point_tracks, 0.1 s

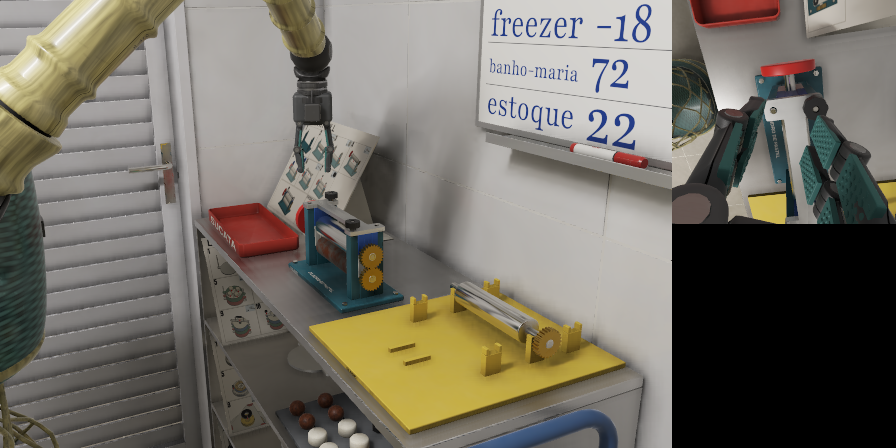R -46 -133 1426, 2 96 29, 100 -2 0, 44. Base. Camera 546, -2 -95 -30
0: (311.8, 104.8, 1.390)
1: (298.5, 161.4, 1.426)
2: (328.2, 160.8, 1.426)
base: (0.000, 0.000, 0.000)

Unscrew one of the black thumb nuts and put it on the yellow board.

0: (318.8, 110.0, 1.401)
1: (306.1, 165.7, 1.441)
2: (335.2, 165.9, 1.431)
